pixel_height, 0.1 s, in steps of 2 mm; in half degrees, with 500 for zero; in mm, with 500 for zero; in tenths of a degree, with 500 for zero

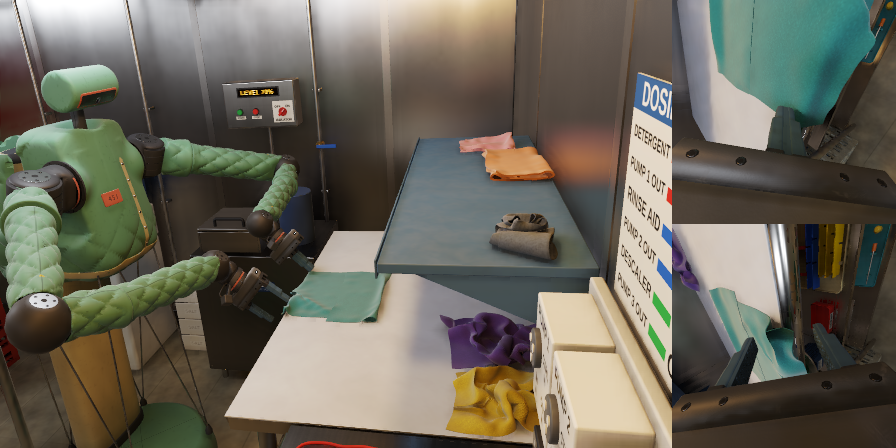R -220 731 1355, 76 65 -6, -64 76 5, 70. L -139 721 1593, 70 69 -18, -67 72 17, 0. Base. Camera 1646, -3 34 94, 100 8 0

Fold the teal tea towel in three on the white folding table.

R273310455500499500500 L308267461500500500500 B500500500
